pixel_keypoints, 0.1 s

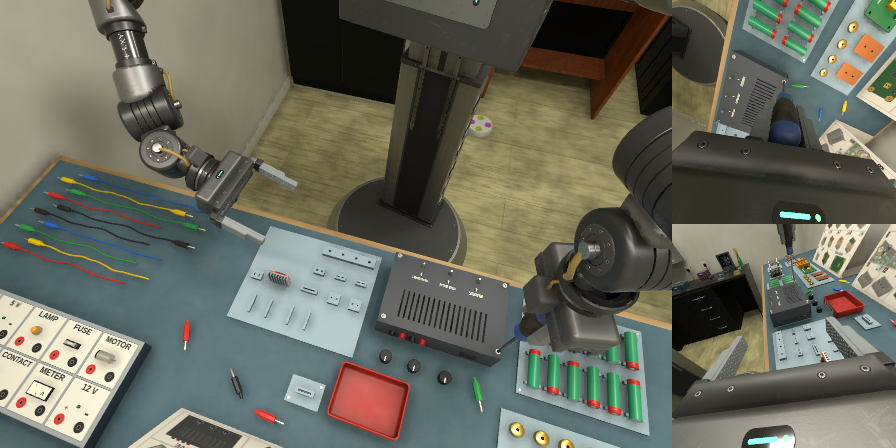R -106 -24 669, 89 46 0, -40 78 -47, 110. L 261 130 502, 2 53 85, -9 85 -52, 29. Base. Camera 719, -2 -53 -85

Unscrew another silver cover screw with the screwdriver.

R377431499 L746594504702657519692637488 B500500500
